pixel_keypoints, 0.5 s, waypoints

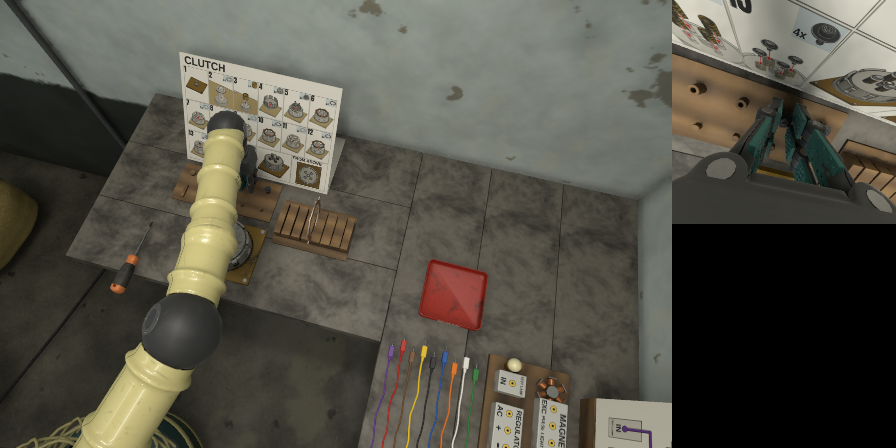R -242 -116 1181, 1 41 91, 97 20 -10, 15. Base. Camera 1071, 0 -40 -91

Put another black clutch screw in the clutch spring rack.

R403401505403434505420439504 B500500500
